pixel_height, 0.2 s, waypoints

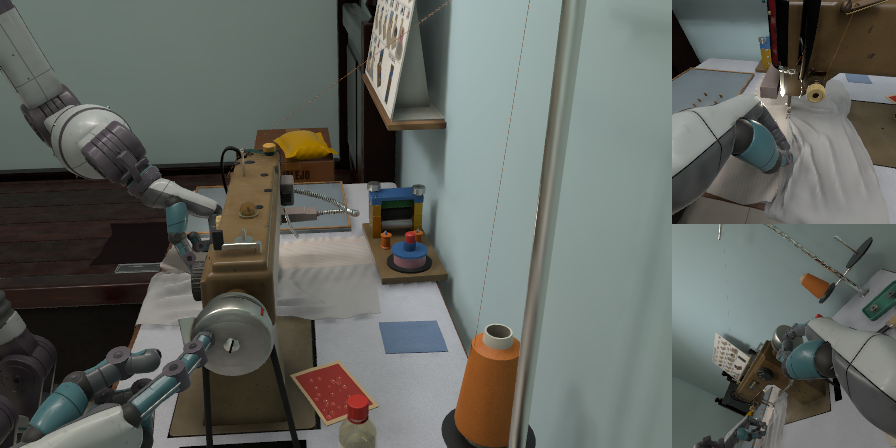R -221 385 526, 1 -6 100, 100 0 -1, 0, tips 44 96 117, 43 142 147, 7 50 81. L -245 528 995, 16 87 -47, -88 -9 -47, 0, tips 23 -46 153, 25 -66 153, 9 -54 91. Base. Camera 547, -1 41 91, 100 2 0

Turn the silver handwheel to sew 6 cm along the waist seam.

R145381125499492500501t500500500i496483506m500500500 L203266015500500500500t498500500i499496501m500500500 B500500499
